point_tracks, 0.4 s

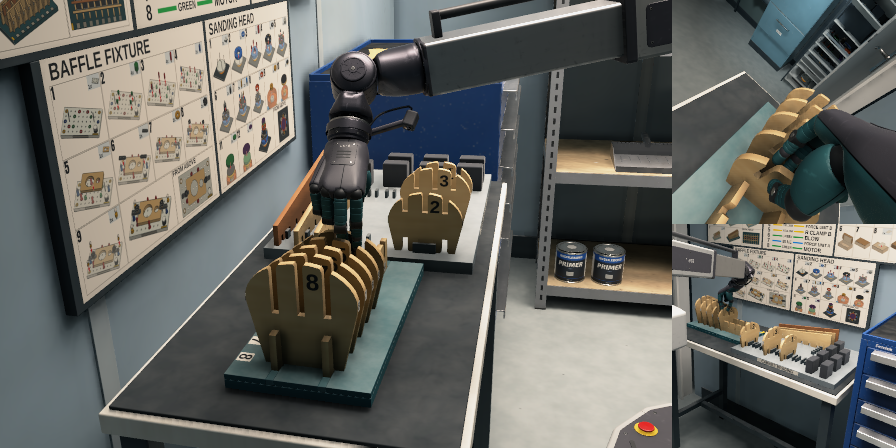R 24 19 1015, 2 93 37, -20 36 -91, 15, tips 14 33 121, 24 63 122, 6 62 123, -8 29 72, -17 31 63. Base. Camera 518, -4 -93 -36
0: (350.5, 154.6, 0.971)
1: (354.0, 231.5, 1.031)
2: (349.6, 240.8, 1.000)
3: (0.014, 0.033, 0.121)
4: (0.024, 0.063, 0.122)
5: (0.006, 0.062, 0.123)
6: (-0.008, 0.029, 0.072)
7: (-0.017, 0.031, 0.063)
base: (0.000, 0.000, 0.000)

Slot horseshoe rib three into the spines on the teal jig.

0: (349.8, 146.0, 0.967)
1: (353.4, 223.7, 1.027)
2: (349.0, 233.0, 0.995)
3: (0.015, 0.032, 0.122)
4: (0.024, 0.062, 0.123)
5: (0.006, 0.063, 0.123)
6: (-0.008, 0.031, 0.076)
7: (-0.017, 0.032, 0.069)
